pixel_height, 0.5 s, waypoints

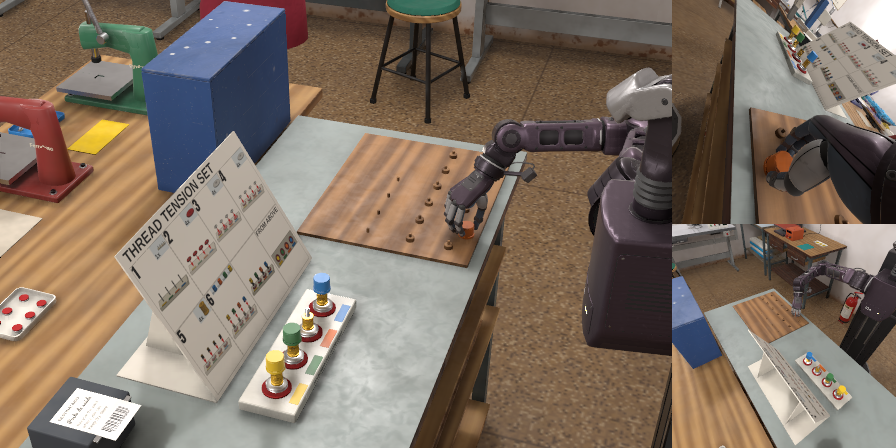R 248 1098 1583, 0 100 0, -87 0 -50, 23, tips 13 21 104, 18 56 105, 3 57 105, -11 51 102, -23 53 92. Base. Camera 1127, -1 57 82, 100 2 0

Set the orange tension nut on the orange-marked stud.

R468214060499500501485t501511497i500494499m500495498r500501500l500500500 B500500500
